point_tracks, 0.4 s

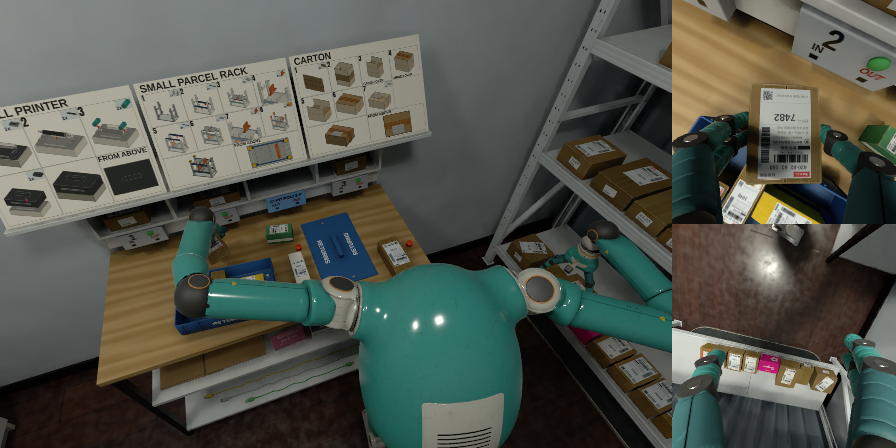R 749 182 1168, 3 67 74, -59 -58 56, 126, tips 0 -75 146, 12 74 147, -12 74 147. L -430 66 1221, -23 34 91, 75 -54 39, 69, tips 0 44 145, 12 -42 146, -12 -42 146. Base. Camera 1084, -3 -67 -74
0: (582.4, 256.6, 1.079)
1: (586.8, 294.2, 1.127)
2: (544.2, 264.2, 1.209)
3: (0.000, -0.075, 0.146)
4: (0.012, 0.074, 0.147)
5: (-0.012, 0.074, 0.147)
10: (205.1, 231.0, 1.111)
11: (220.2, 235.1, 1.238)
12: (197.0, 249.6, 1.203)
13: (0.000, 0.044, 0.145)
14: (0.012, -0.042, 0.146)
15: (-0.012, -0.042, 0.146)
base: (0.000, 0.000, 0.000)

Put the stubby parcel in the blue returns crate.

0: (582.4, 256.6, 1.079)
1: (586.9, 294.2, 1.127)
2: (544.3, 264.2, 1.209)
10: (203.0, 235.2, 1.100)
11: (211.8, 240.7, 1.222)
12: (195.1, 255.8, 1.186)
13: (0.000, 0.014, 0.139)
14: (0.012, -0.017, 0.142)
15: (-0.012, -0.017, 0.142)
